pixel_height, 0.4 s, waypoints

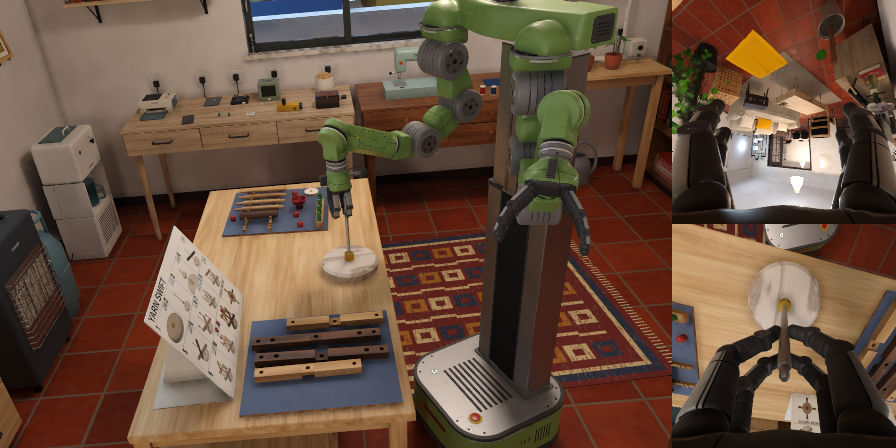R -49 834 1522, 0 100 1, 28 1 -96, 3, tips 18 -9 146, 18 11 146, -18 5 145, -18 -4 145. L 326 562 883, -30 70 -65, 91 0 -41, 126, tips 18 74 147, 18 -74 147, -18 -74 147, -18 74 147. Base. Camera 1032, -4 50 87, 100 7 0

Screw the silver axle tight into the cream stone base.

R340210198500603500497t501526484i500465478m500467477r500533477 L540238470 B500500500
